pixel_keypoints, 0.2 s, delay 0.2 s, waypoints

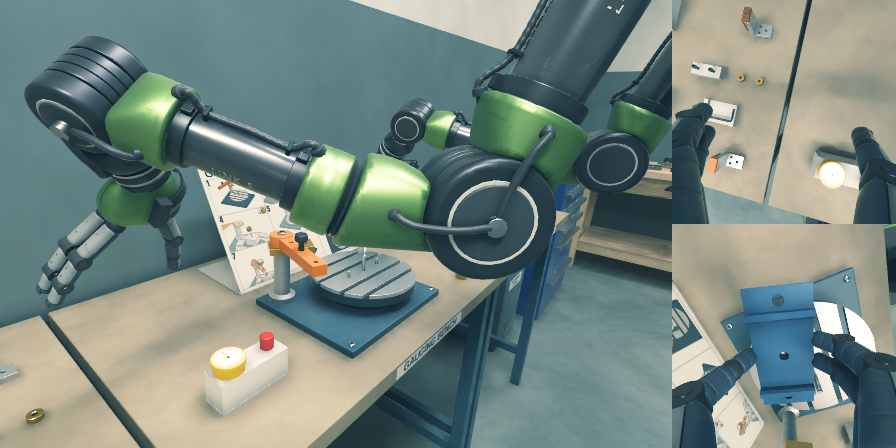R 111 -15 905, -3 95 31, 54 27 -80, 50, tips 0 -34 145, 12 33 146, -12 33 146. L -267 62 480, -44 81 40, 54 -11 83, 126, tips 0 75 145, 12 -74 147, -12 -74 147. Base. Camera 427, 3 -95 -31

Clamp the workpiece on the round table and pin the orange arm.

R534418416520497410541505429t500523494i500480495m500480495 L308451501338554501219594501
